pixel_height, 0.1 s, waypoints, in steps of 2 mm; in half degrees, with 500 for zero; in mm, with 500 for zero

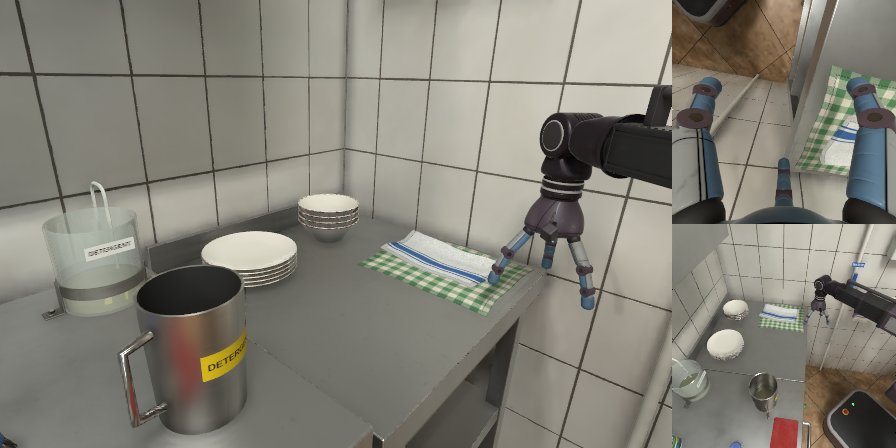R 364 328 628, 0 100 0, -47 0 89, 142, tips 0 -82 147, 71 41 147, -71 41 147. Camera 1254, 1 35 94, 100 -2 0

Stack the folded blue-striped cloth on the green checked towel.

done
